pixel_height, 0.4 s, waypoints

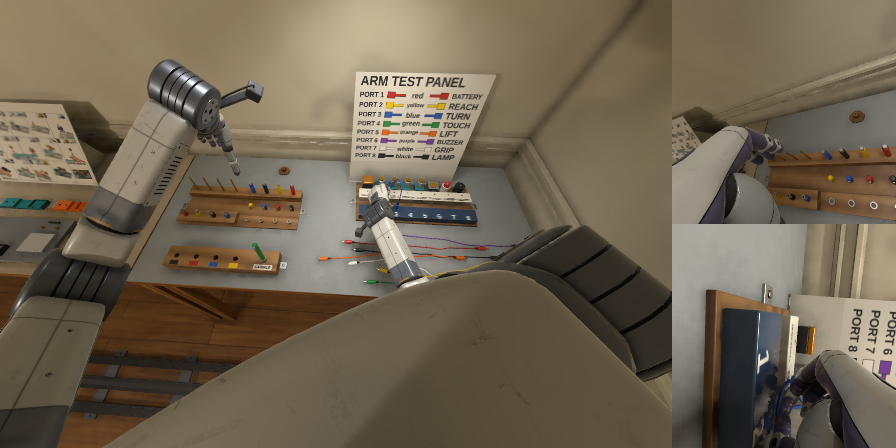R 195 705 557, 66 64 38, -48 -3 88, 0, tips 17 36 107, 20 47 107, 7 45 63, -10 43 56, -22 42 51. L -255 386 445, 0 100 0, 46 0 -89, 96, tips 15 12 123, 21 -106 124, 4 -106 125, -13 -107 122, -28 -104 102. Base. Camera 741, 0 84 54, 100 0 0

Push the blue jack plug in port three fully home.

R386200036500499500501t501506497i501496497m500500500r500500500l500500500 L229154356 B500500500
